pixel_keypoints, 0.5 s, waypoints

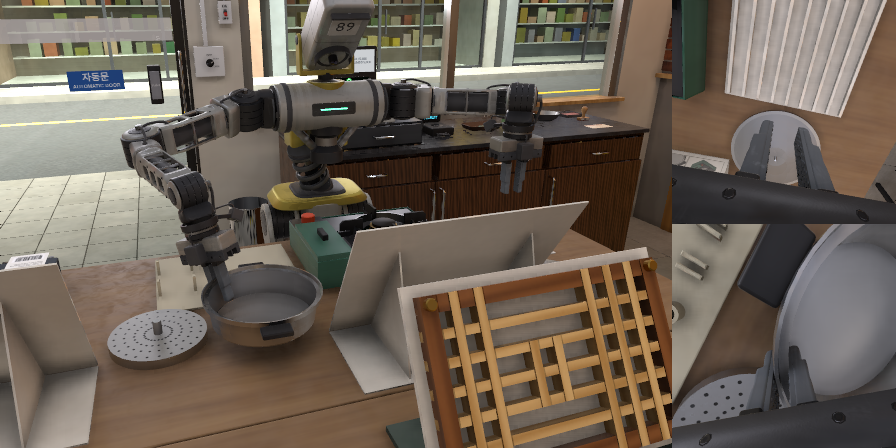R -216 134 1054, 26 94 22, 85 -12 -52, 10. L 414 -87 1292, 1 93 37, 95 -12 28, 24. Base. Camera 564, -1 -93 -36

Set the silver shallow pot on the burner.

R375452518394537518402534527 L679369500
